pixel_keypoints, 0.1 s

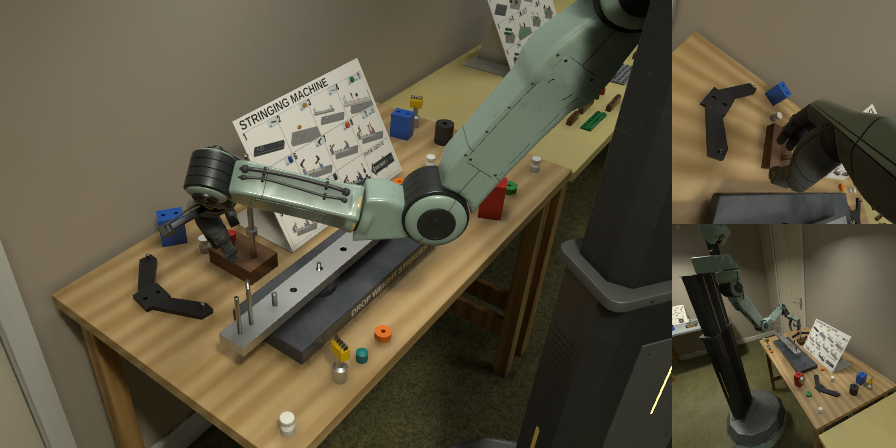R -206 41 1239, 25 72 65, -47 -49 73, 40, tips 20 26 149, 30 85 150, 8 85 150, -13 49 80. Base. Camera 895, 1 -81 -59

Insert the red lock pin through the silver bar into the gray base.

R357448524388533518379506522t500500500i500500500m500500500r500500500 B500500500
